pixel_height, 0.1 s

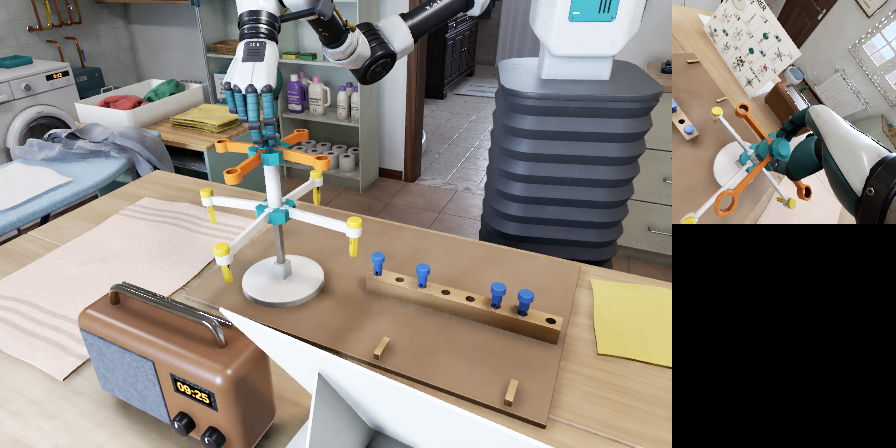R -114 257 754, 0 100 0, -10 0 -100, 30, tips 14 24 124, 24 67 125, 7 70 126, -10 40 63, -21 39 56. Base. Camera 553, -2 49 87, 100 4 0

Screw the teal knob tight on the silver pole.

R268133295500554500485t502515496i498491497m499490496r500500498l501501498 B500500500
